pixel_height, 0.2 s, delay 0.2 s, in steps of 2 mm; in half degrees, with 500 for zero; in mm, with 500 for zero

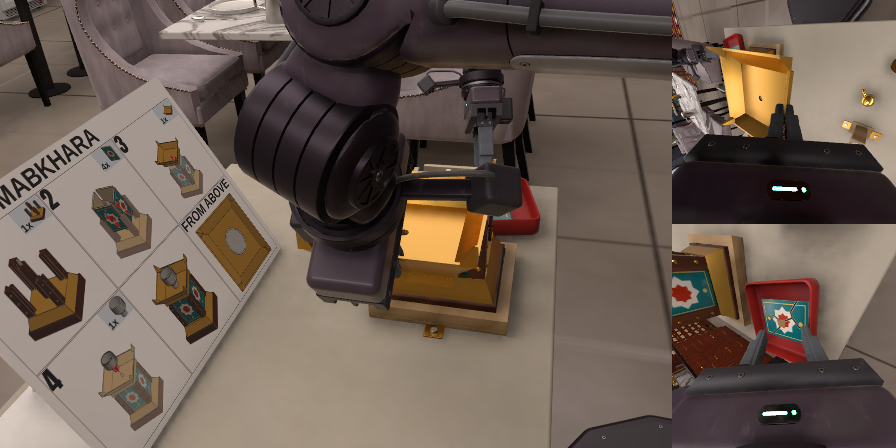R 197 479 901, -5 80 -60, 6 60 79, 49. L 19 299 422, 18 79 59, -23 62 -75, 2. Camera 1296, -4 53 85, 100 8 0

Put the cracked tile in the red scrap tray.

R483162413510500499500 L387258499501500500498
